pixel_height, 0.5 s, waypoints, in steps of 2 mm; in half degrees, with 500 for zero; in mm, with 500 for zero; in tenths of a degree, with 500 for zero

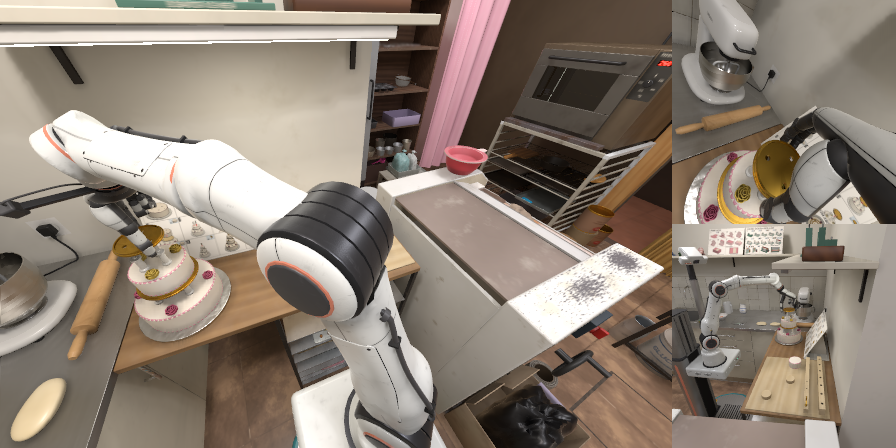R -490 397 393, 1 100 0, -79 1 62, 102, tips 21 5 177, 34 129 178, 9 129 178, -14 61 79, -31 60 72. Base. Camera 1599, 0 66 75, 100 0 0

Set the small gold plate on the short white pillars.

R139240596500500501485t500508500i499496500m500496500r500500500l501500500 B500500500
